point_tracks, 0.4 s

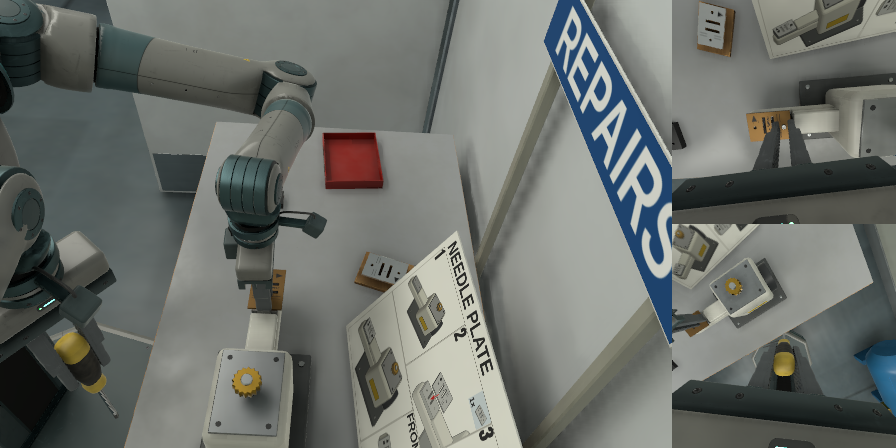R -285 159 614, -4 66 75, -65 55 -52, 29. L -117 119 883, -3 65 76, 3 76 -65, 15. Base. Camera 870, 4 -66 -75
0: (44.1, 306.4, 0.523)
1: (101.1, 349.7, 0.626)
2: (62.3, 379.4, 0.601)
10: (257.4, 251.0, 0.792)
11: (262.6, 305.5, 0.872)
12: (263.8, 287.2, 0.895)
base: (0.000, 0.000, 0.000)

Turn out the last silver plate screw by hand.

0: (44.1, 306.2, 0.523)
1: (89.9, 358.1, 0.619)
2: (74.1, 370.2, 0.608)
10: (257.7, 250.6, 0.793)
11: (255.0, 302.0, 0.876)
12: (273.0, 290.7, 0.891)
